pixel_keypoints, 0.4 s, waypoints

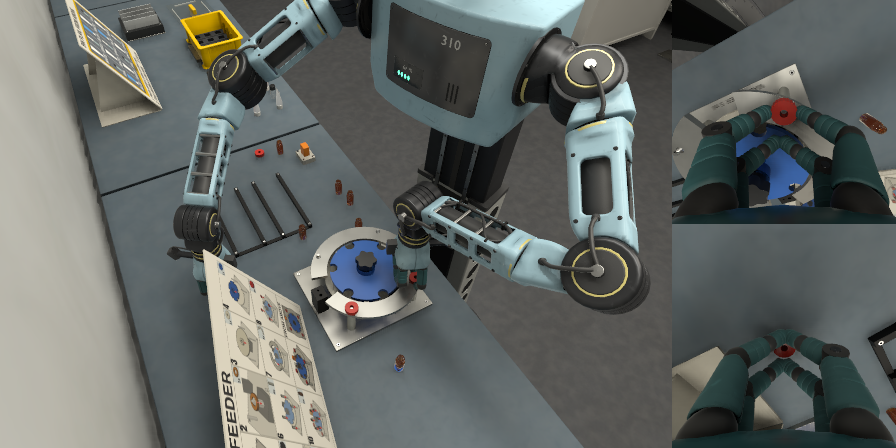R -255 144 1039, 2 66 75, 17 -74 65, 0, tips 19 -2 130, 19 6 131, -19 3 130, -19 -5 130. L 148 111 972, 2 65 76, 6 76 -65, 21, tips 19 18 130, 19 -19 131, -19 -10 129, -19 1 128. Base. Camera 1753, -2 -65 -76

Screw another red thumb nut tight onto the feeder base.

R373546500384602498388587502t500506497i500489495m500489495r500511495 L575520504568581509571566499t500487496i501523490m500515492r500486492
